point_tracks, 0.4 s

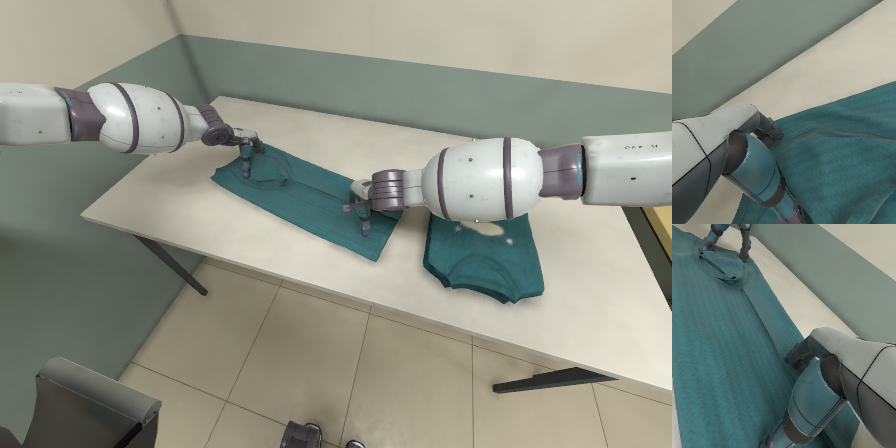R 75 -31 795, 0 58 81, -20 -80 57, 118, tips 22 -8 152, 30 129 154, 6 130 155. L -310 -234 947, 0 58 81, -18 80 -57, 119, tips 21 13 152, 30 -128 154, 6 -130 154. Base. Head 17 53. Camera 1441, 0 -60 -80
0: (362.3, 186.4, 0.698)
1: (364.5, 231.0, 0.756)
2: (353.5, 196.9, 0.834)
3: (0.022, -0.008, 0.152)
4: (0.030, 0.129, 0.154)
5: (0.006, 0.130, 0.155)
10: (242.7, 132.6, 0.849)
11: (245.2, 173.3, 0.907)
12: (258.9, 148.8, 0.986)
13: (0.021, 0.013, 0.152)
14: (0.030, -0.128, 0.154)
15: (0.006, -0.130, 0.154)
base: (0.000, 0.000, 0.000)
head: (0.301, 0.929)

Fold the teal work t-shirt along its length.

0: (360.5, 191.1, 0.689)
1: (360.7, 235.9, 0.747)
2: (354.0, 200.7, 0.827)
3: (0.023, -0.008, 0.152)
5: (0.005, 0.129, 0.155)
10: (250.1, 129.2, 0.862)
11: (250.6, 169.3, 0.921)
12: (266.7, 146.0, 0.999)
13: (0.022, 0.016, 0.150)
14: (0.030, -0.129, 0.154)
15: (0.005, -0.130, 0.155)
